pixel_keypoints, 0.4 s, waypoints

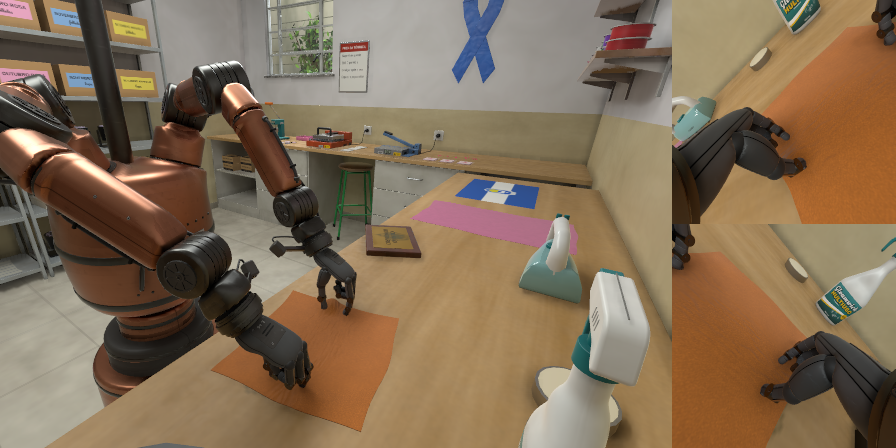R -70 226 477, 3 88 48, 93 15 -34, 23, tips 12 13 105, 12 61 106, 5 37 62, -8 34 55. L -1 165 638, -7 97 23, -92 -15 35, 21, tips 13 -16 105, 12 -61 106, 5 -37 62, -9 -34 56. Camera 1246, 2 -93 -36

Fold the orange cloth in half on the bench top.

R443642505443725500461734509t500507500i500490500m500500499r500500500 L503541503492622501505628508t500492500i501513499m500500500r500500500
